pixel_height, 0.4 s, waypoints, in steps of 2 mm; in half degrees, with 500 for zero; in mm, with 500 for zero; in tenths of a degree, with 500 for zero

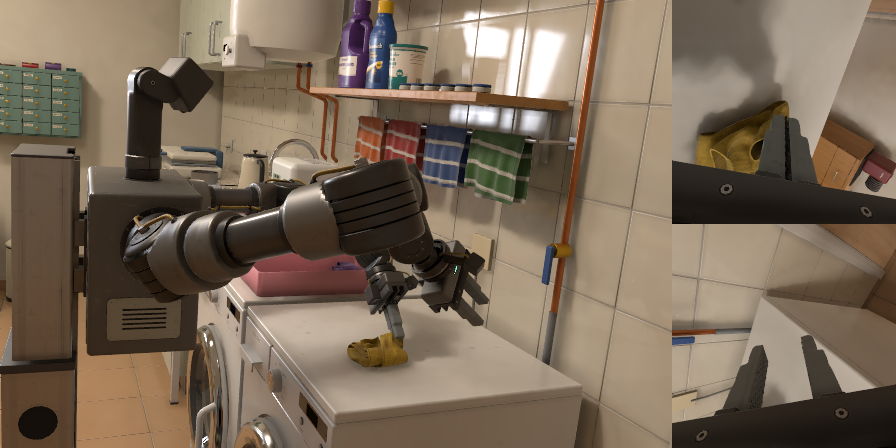R 271 326 1082, 69 64 34, -27 66 -70, 34. L 171 471 1332, 26 70 -66, 26 -71 -65, 2. Base. Camera 1375, 2 18 98, 100 -8 0

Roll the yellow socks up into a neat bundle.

L388332452500495500501 B500500499
